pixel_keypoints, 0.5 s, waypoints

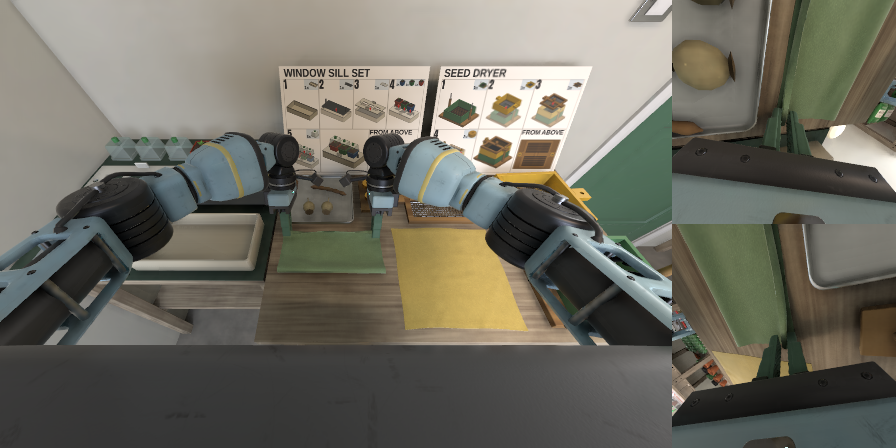R 104 20 628, -1 88 48, 1 -48 88, 11. L -130 15 634, 0 88 48, -1 48 -88, 10. Base. Head 0 54. Camera 542, 0 -59 -81

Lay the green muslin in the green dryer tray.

R543436481540508478537496490 L445434482449505478452495491 B500500500
